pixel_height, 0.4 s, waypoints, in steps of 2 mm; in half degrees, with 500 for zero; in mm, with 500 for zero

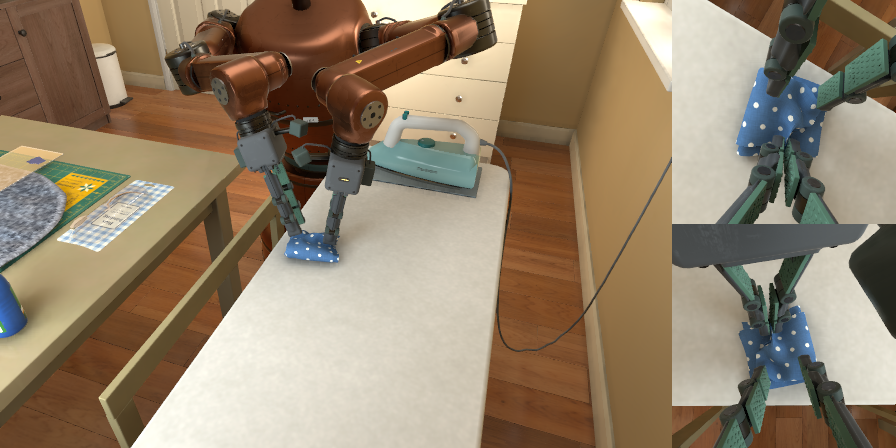R -81 539 761, 33 92 -21, -7 -19 -98, 37. L -10 567 754, -17 98 1, 7 0 100, 3. Camera 1302, 0 59 81, 100 0 0

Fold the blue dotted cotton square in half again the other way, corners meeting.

R293218381 L332229369513500499502
